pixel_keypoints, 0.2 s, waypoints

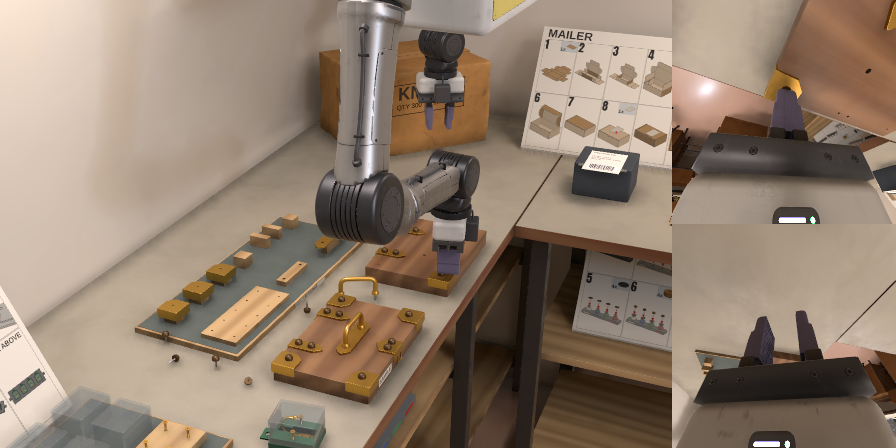R 220 -220 2099, 1 91 42, 100 -3 4, 30. L 196 73 1705, 1 90 43, 17 -43 89, 0. Base. Camera 1648, -1 -90 -43

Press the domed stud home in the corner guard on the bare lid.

R603265500589346500612346500 L611474502609563502608571502 B500500500
